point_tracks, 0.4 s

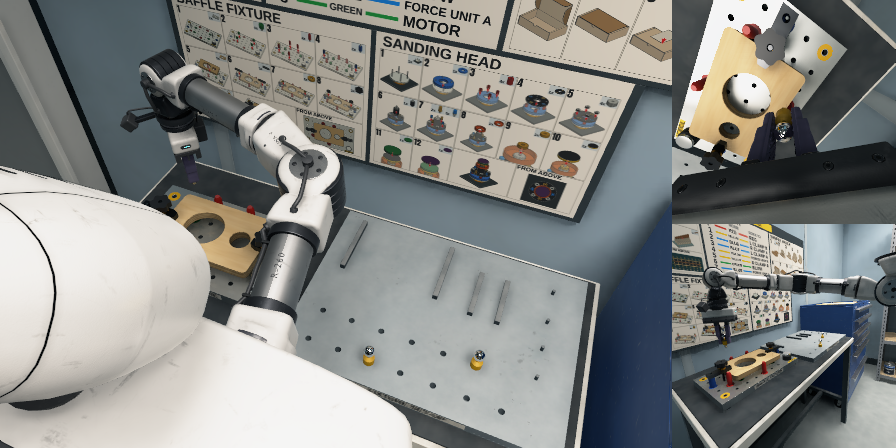R -288 -104 1087, 1 68 74, -37 -68 63, 19. Base. Camera 887, 0 -67 -74
0: (177.2, 122.1, 0.999)
1: (192.5, 177.1, 1.075)
2: (188.5, 164.9, 1.100)
base: (0.000, 0.000, 0.000)

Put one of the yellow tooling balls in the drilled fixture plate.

0: (150.9, 118.4, 1.056)
1: (166.8, 169.0, 1.136)
2: (164.3, 160.6, 1.154)
